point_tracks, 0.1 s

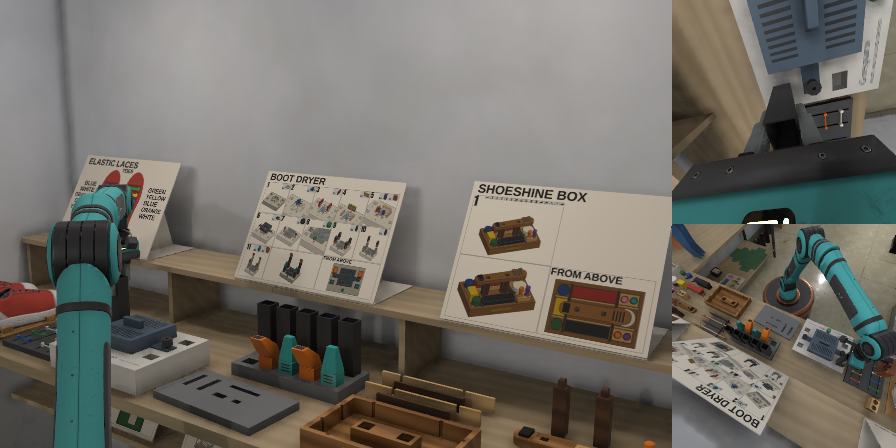R -550 164 1882, 0 98 19, -56 15 -81, 33. Camera 1461, 0 -98 -19
0: (114.9, 241.3, 1.860)
1: (125.8, 285.3, 1.904)
2: (109.0, 290.1, 1.861)

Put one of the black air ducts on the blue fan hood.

0: (115.3, 243.1, 1.860)
1: (121.1, 288.6, 1.891)
2: (114.8, 290.4, 1.875)
